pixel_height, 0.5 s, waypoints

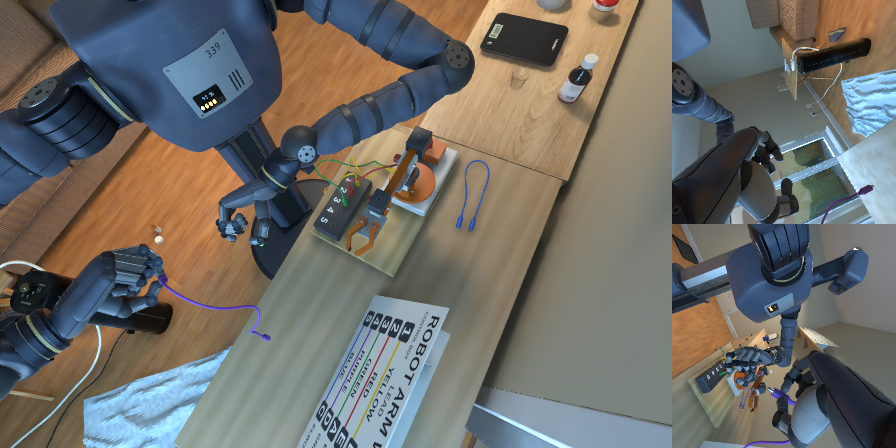R -335 474 125, 65 74 19, 21 -42 88, 1, tips 18 34 107, 19 55 109, 7 45 62, -10 43 56, -22 41 51. L -281 607 217, -18 43 -88, 98 0 -20, 14, tips 17 -26 106, 17 -68 108, 6 -43 74, -10 -41 66, -21 -39 60. Base. Camera 869, -15 91 38, 99 16 0

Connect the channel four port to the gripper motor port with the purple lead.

R109273482461489474499t502511494i502491494m500500501r500500501l500500500 L242247252499500500501t500501500i500500500m500500500r500500500l500500500 B500500500
